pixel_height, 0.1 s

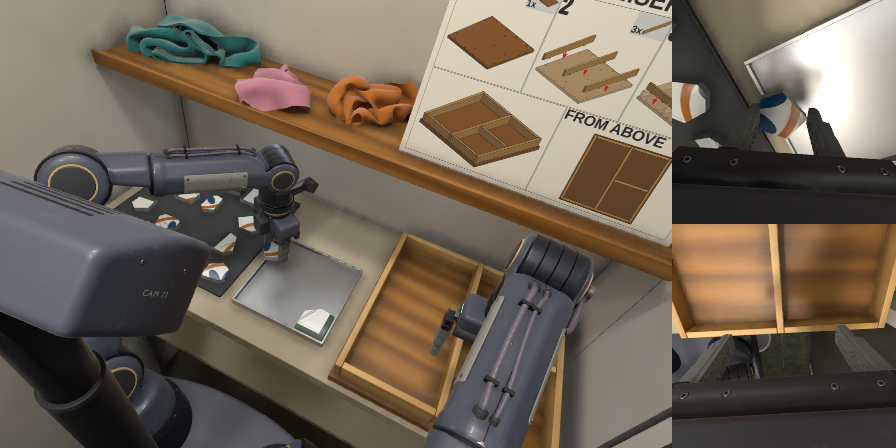R 274 544 278, 0 100 0, 91 0 -41, 110. L -56 676 592, 0 100 1, 59 1 -81, 50. Base. Camera 717, 8 70 71, 99 -12 0

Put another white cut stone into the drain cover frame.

R474363173500500500500 L288263042500493500496
